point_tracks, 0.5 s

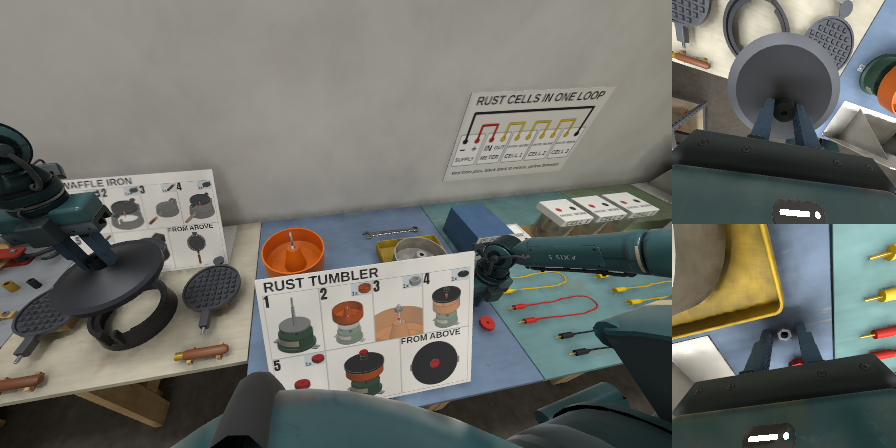R 370 218 669, 0 75 66, 99 -10 11, 34. L -422 62 427, 0 75 66, 96 -18 20, 27. Base. Head -16 41. Camera 616, 0 -76 -66
0: (486.8, 275.3, 0.589)
1: (459.8, 303.1, 0.665)
2: (477.8, 300.4, 0.672)
10: (41.1, 204.0, 0.347)
11: (111.3, 255.6, 0.431)
12: (80.3, 261.2, 0.422)
base: (0.000, 0.000, 0.000)
head: (-0.278, 0.715)

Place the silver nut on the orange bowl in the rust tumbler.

0: (486.7, 275.6, 0.590)
1: (465.4, 302.4, 0.668)
2: (472.0, 301.4, 0.671)
10: (40.8, 203.8, 0.347)
11: (102.8, 257.0, 0.429)
12: (88.7, 259.6, 0.424)
head: (-0.278, 0.713)
